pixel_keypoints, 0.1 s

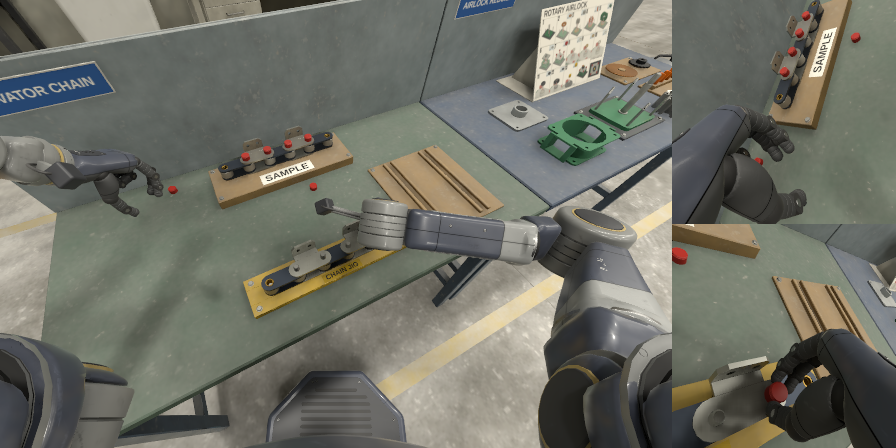R 86 21 621, -2 55 84, 33 -79 52, 16, tips 16 32 124, 24 65 125, 6 62 125, -10 43 56, -22 42 51. L -375 -47 519, 0 59 81, -33 76 -55, 38, tips 15 -20 124, 24 -73 126, 6 -73 126, -10 -40 66, -21 -39 60. Base. Head 0 54. Camera 1436, 0 -58 -81

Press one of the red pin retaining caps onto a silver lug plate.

R544464500534523497538501503t500496500i500503500m500504500r500500500l500500500 L265379528301467529314442516t500494499i500503500m500503499r500501499l500499500 B500500500
